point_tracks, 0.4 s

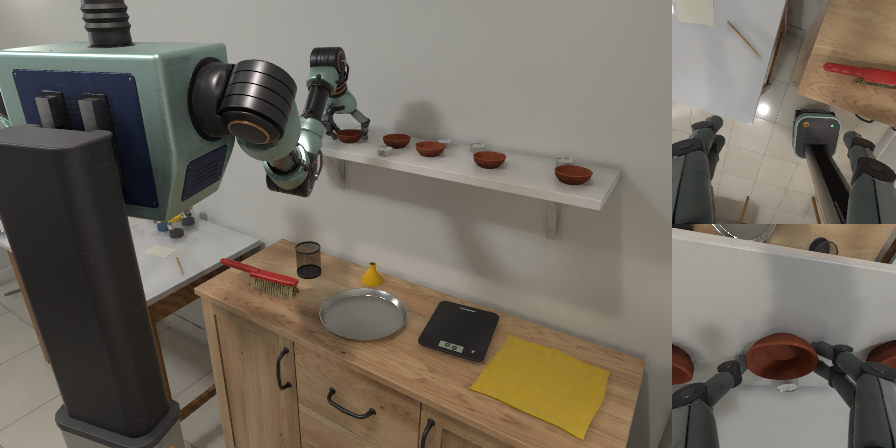R 36 -251 1359, 24 59 77, -90 -17 40, 69, tips 0 -46 145, 12 41 146, -12 39 147. L -500 -45 1441, 2 91 42, 94 13 -33, 126, tips 0 75 145, 12 -74 147, -12 -74 147. Base. Camera 834, -2 -90 -43
0: (338.0, 98.5, 1.267)
1: (362.7, 134.1, 1.341)
2: (333.6, 131.1, 1.377)
3: (0.000, -0.046, 0.145)
4: (0.012, 0.041, 0.146)
5: (-0.012, 0.039, 0.147)
10: (157.9, 168.8, 1.391)
11: (185.9, 210.7, 1.418)
12: (145.0, 204.8, 1.465)
13: (0.000, 0.075, 0.145)
14: (0.012, -0.074, 0.147)
15: (-0.012, -0.074, 0.147)
base: (0.000, 0.000, 0.000)

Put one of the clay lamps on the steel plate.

0: (337.6, 95.0, 1.262)
1: (362.1, 130.7, 1.337)
2: (334.0, 128.1, 1.372)
3: (0.000, -0.046, 0.146)
4: (0.012, 0.033, 0.146)
5: (-0.012, 0.039, 0.146)
10: (158.2, 168.8, 1.391)
11: (186.1, 210.7, 1.418)
12: (145.2, 204.8, 1.466)
